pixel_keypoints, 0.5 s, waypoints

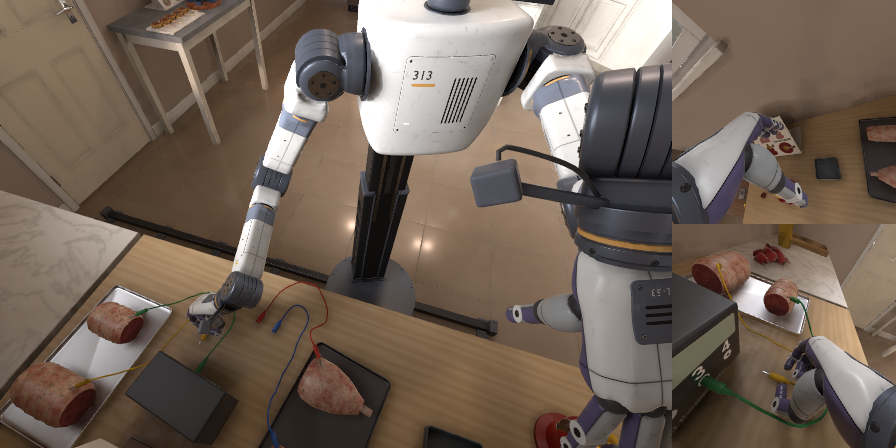R -339 280 812, -15 82 56, -92 -32 23, 12, tips 17 28 106, 17 66 108, 6 44 74, -10 40 66, -21 39 59. L 191 139 284, -1 61 79, -8 -79 61, 96, tips 15 12 123, 21 -106 124, 4 -106 125, -13 -107 122, -28 -104 102. Base. Camera 848, 1 -61 -79

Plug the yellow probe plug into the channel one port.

R366619533376668530364659532t500500500i499501500m500500499r500500500l500500500 L813662500 B500500500
